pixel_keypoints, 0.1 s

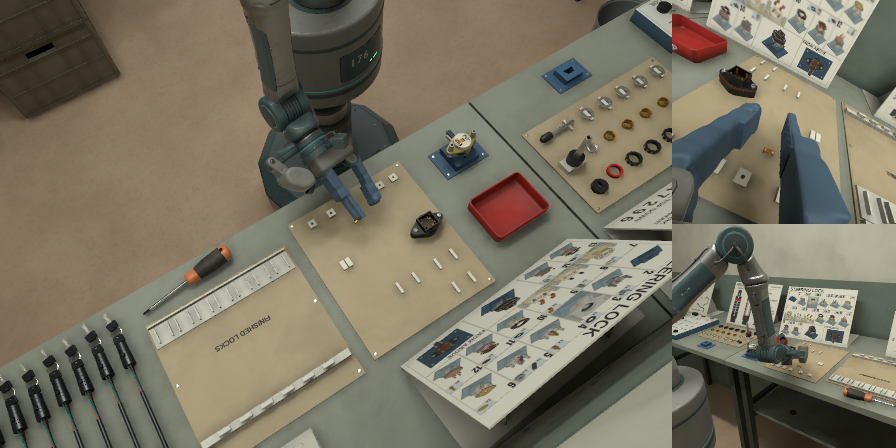R 47 -23 1014, 59 81 8, -74 57 -37, 30. Camera 964, -5 -43 -90

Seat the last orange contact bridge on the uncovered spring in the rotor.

R486411508529477507510497508
